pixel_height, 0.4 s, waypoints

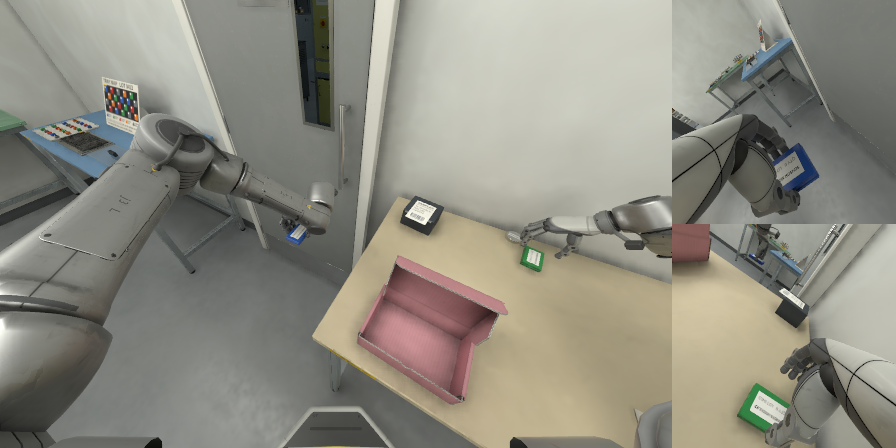R 663 570 453, 0 100 0, -77 0 63, 76, tips 11 5 134, 25 97 135, 6 97 135, -11 98 131. L -131 595 560, 0 100 0, 87 0 -49, 51, tips 13 -17 134, 25 -84 136, 6 -84 135, -11 -84 132. Base. Head 0 45. Camera 638, 0 71 71, 100 0 0

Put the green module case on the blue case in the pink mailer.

R532256019500500500501t500500500i500500500m500500500r500500500 L299229043500500500485t499477496i499511499m500507499r500503499 B500500500
